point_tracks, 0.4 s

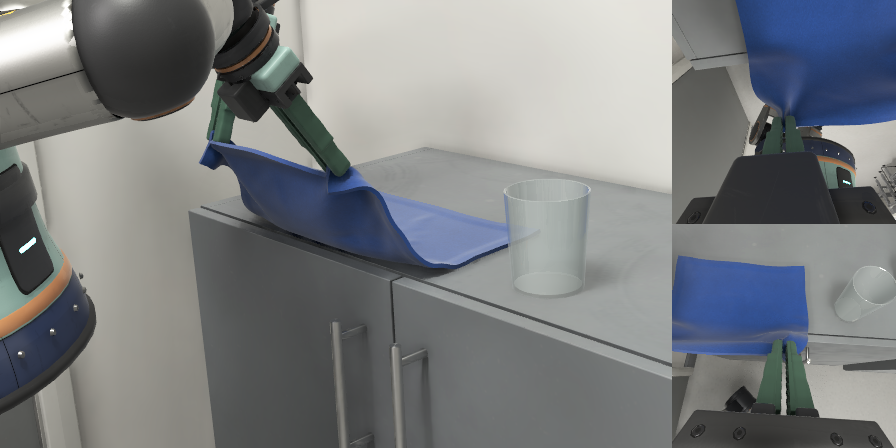R -4 -61 1014, 52 63 57, 60 20 -77, 4. L -131 -104 1188, -21 97 7, 59 19 -78, 4. Camera 1165, -7 -95 -29
0: (260.8, 71.0, 0.945)
1: (323.7, 157.8, 1.023)
2: (338.8, 161.6, 1.005)
10: (240.8, 25.8, 1.179)
11: (224.1, 132.3, 1.179)
12: (213.4, 129.7, 1.197)

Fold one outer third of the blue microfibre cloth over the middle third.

0: (326.8, 53.7, 0.984)
1: (378.5, 145.6, 1.057)
2: (391.3, 148.6, 1.042)
10: (311.9, 29.7, 1.242)
11: (271.8, 120.8, 1.221)
12: (262.4, 118.8, 1.236)
